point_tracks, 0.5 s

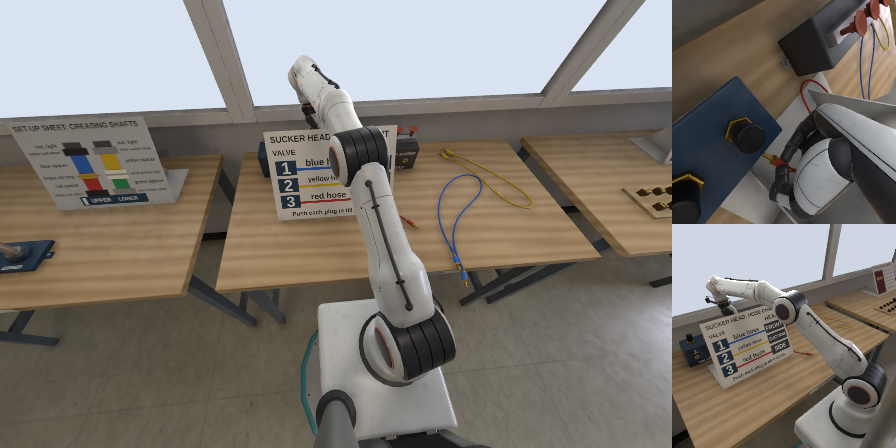R -98 -213 849, -45 79 41, 86 28 42, 0, tips 26 51 154, 26 79 157, 9 64 89, -15 61 79, -32 60 72. Base. Camera 1518, 0 -56 -83
0: (322.9, 136.7, 0.800)
1: (306.8, 165.8, 0.845)
2: (311.7, 167.8, 0.853)
3: (0.026, 0.051, 0.154)
4: (0.026, 0.079, 0.157)
5: (0.009, 0.064, 0.089)
6: (-0.015, 0.061, 0.079)
7: (-0.032, 0.060, 0.072)
base: (0.000, 0.000, 0.000)

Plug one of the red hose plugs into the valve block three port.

0: (323.3, 143.9, 0.810)
1: (306.6, 170.0, 0.869)
2: (311.3, 172.0, 0.877)
3: (0.028, 0.067, 0.148)
4: (0.030, 0.063, 0.147)
6: (-0.015, 0.061, 0.078)
7: (-0.031, 0.060, 0.072)
